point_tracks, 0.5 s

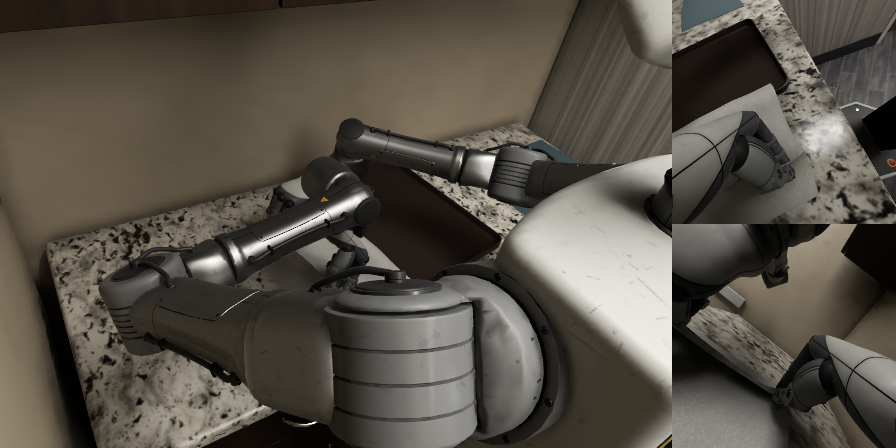R -121 24 1068, -51 81 31, -60 -8 -79, 0, tips 17 42 136, 18 58 136, 7 48 67, -11 46 60. L -1 135 967, -33 92 19, -61 -6 -79, 0, tips 17 -42 134, 18 -58 134, 7 -48 68, -11 -47 60. Camera 766, 11 -75 -66
0: (304.7, 186.6, 1.031)
1: (279.7, 234.9, 1.076)
2: (273.0, 234.3, 1.060)
3: (0.017, 0.042, 0.136)
4: (0.018, 0.058, 0.136)
5: (0.007, 0.048, 0.067)
6: (-0.011, 0.046, 0.060)
10: (356.4, 236.3, 0.944)
11: (331.2, 295.3, 0.959)
12: (337.7, 294.7, 0.975)
13: (0.017, -0.042, 0.134)
14: (0.018, -0.058, 0.134)
15: (0.007, -0.048, 0.068)
16: (-0.011, -0.047, 0.060)

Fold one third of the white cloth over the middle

0: (306.7, 184.7, 1.031)
1: (281.6, 233.0, 1.075)
2: (274.9, 232.4, 1.059)
3: (0.017, 0.039, 0.134)
4: (0.018, 0.062, 0.135)
5: (0.007, 0.047, 0.077)
6: (-0.011, 0.044, 0.071)
10: (358.7, 233.7, 0.943)
11: (332.0, 293.0, 0.954)
12: (341.2, 292.2, 0.977)
13: (0.016, -0.032, 0.134)
14: (0.017, -0.069, 0.135)
15: (0.006, -0.047, 0.076)
16: (-0.011, -0.043, 0.070)
